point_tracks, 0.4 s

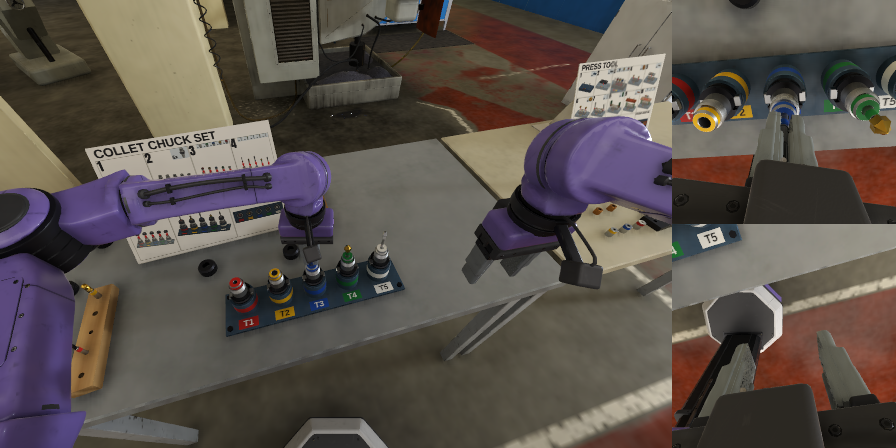R 247 72 426, 0 66 76, 98 -15 13, 59. L -53 68 563, 0 66 75, 100 0 0, 8. Base. Head 0 49. Camera 1471, 0 -66 -75
0: (531.8, 217.5, 0.336)
1: (467.2, 272.2, 0.421)
2: (512.3, 263.9, 0.431)
10: (305.3, 216.6, 0.473)
11: (316.6, 255.3, 0.563)
12: (303.3, 255.3, 0.563)
base: (0.000, 0.000, 0.000)
head: (-0.001, 0.849)

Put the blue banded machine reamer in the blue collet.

0: (531.8, 217.5, 0.336)
1: (467.2, 272.2, 0.421)
2: (512.2, 263.9, 0.431)
10: (306.1, 219.6, 0.479)
11: (315.3, 257.4, 0.569)
12: (305.9, 257.4, 0.569)
